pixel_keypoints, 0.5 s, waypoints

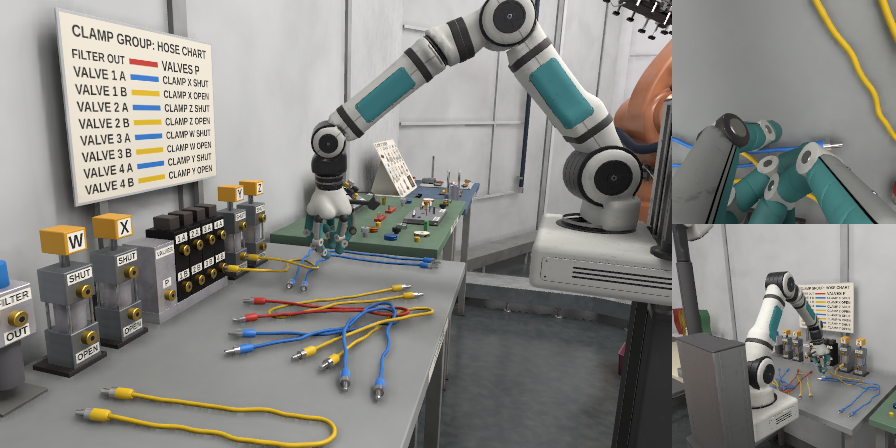R -10 58 1148, 2 93 37, -94 15 -32, 24, tips 0 -17 147, -20 7 93, 12 16 147, -14 19 147, 12 4 124. Base. Camera 393, 1 -98 -22

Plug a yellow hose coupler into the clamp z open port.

R501465491518532501505546482t500500500i500500501m500500500r500500500l500500500 B500500500
